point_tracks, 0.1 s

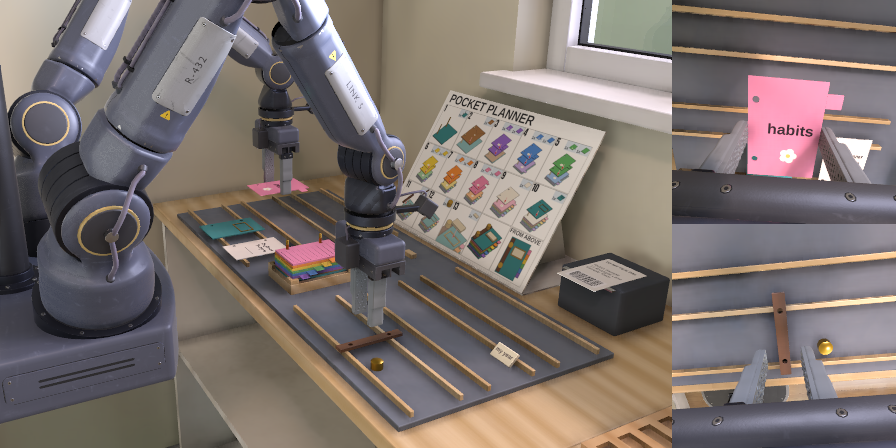R 44 122 1052, -1 94 35, 48 31 -82, 33. L -118 -82 1498, -1 94 35, 48 31 -82, 69. Base. Camera 552, 1 -94 -35
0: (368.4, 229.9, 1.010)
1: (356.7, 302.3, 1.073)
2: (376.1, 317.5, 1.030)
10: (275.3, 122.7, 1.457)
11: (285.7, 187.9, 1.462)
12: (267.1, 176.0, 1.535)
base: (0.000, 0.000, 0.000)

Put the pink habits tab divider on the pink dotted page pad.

0: (368.4, 229.9, 1.010)
1: (356.7, 302.3, 1.073)
2: (376.1, 317.6, 1.030)
10: (282.7, 129.6, 1.404)
11: (292.5, 196.6, 1.412)
12: (274.6, 185.1, 1.479)
